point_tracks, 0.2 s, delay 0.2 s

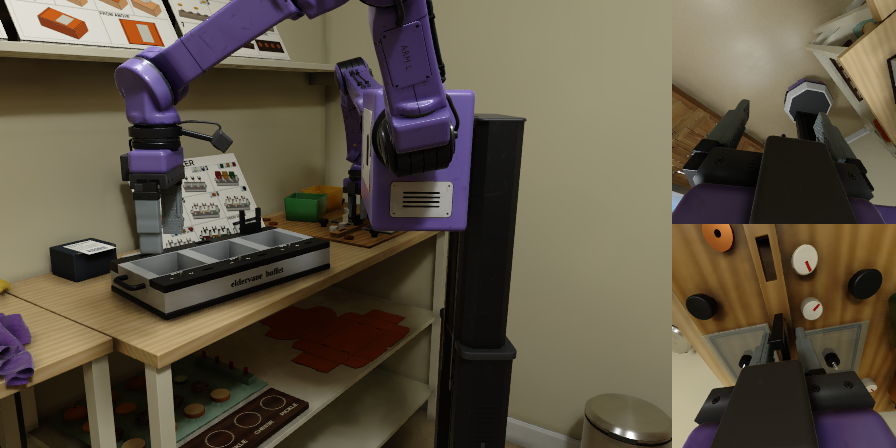R 75 -33 1883, -1 97 24, -82 -14 55, 34. L -246 15 782, -1 97 24, -2 -24 97, 94. Base. Camera 472, 1 -97 -24
0: (357.4, 178.6, 1.855)
1: (363.6, 214.4, 1.868)
2: (350.3, 212.4, 1.898)
10: (155.9, 148.6, 0.754)
11: (172.5, 223.9, 0.838)
12: (149.1, 244.5, 0.727)
base: (0.000, 0.000, 0.000)

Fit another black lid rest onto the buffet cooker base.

0: (357.4, 181.0, 1.856)
1: (363.5, 216.8, 1.870)
2: (350.2, 214.7, 1.899)
10: (155.9, 148.8, 0.753)
11: (172.5, 224.1, 0.837)
12: (149.1, 244.8, 0.726)
